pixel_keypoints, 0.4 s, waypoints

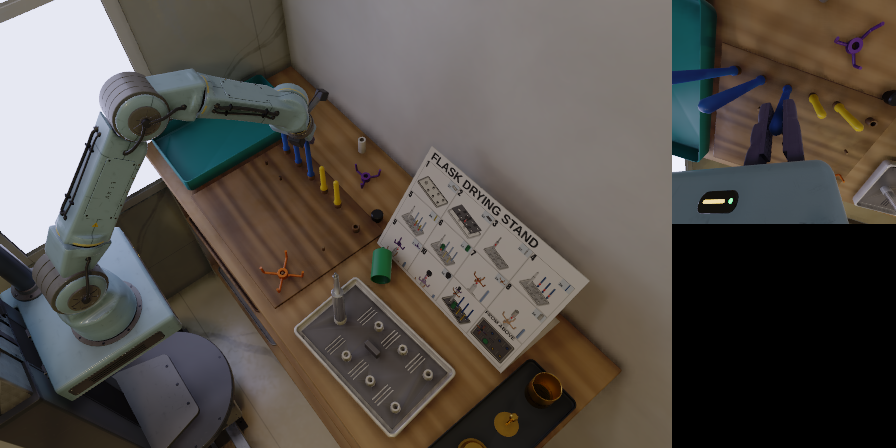R -67 -213 1304, 19 19 96, 92 31 -24, 12. Base. Camera 1145, -5 -54 -84

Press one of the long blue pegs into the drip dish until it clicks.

R460341494469368494476371496 B500500500
